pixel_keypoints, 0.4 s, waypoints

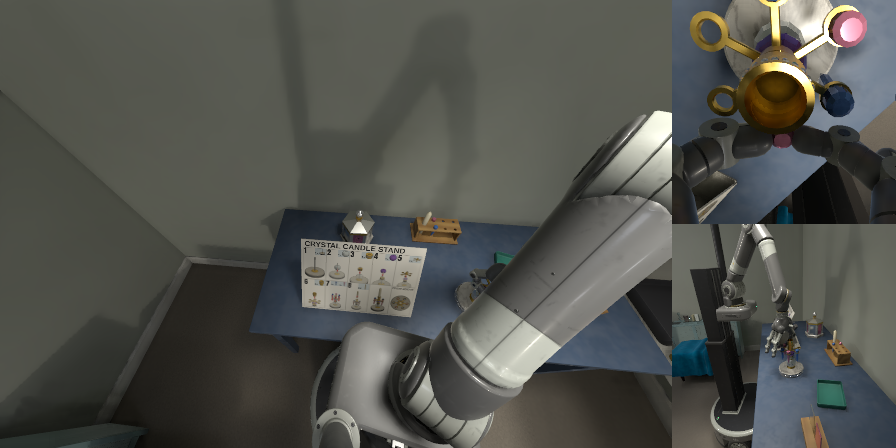R 507 245 764, 0 60 80, 49 70 -52, 12, tips 0 -20 157, 30 94 176, 0 15 159, -30 94 177. Base. Camera 905, 0 -60 -80

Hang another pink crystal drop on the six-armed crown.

R668585500641597504651614497t500496500i500499501m500504500r500499500 B500500500
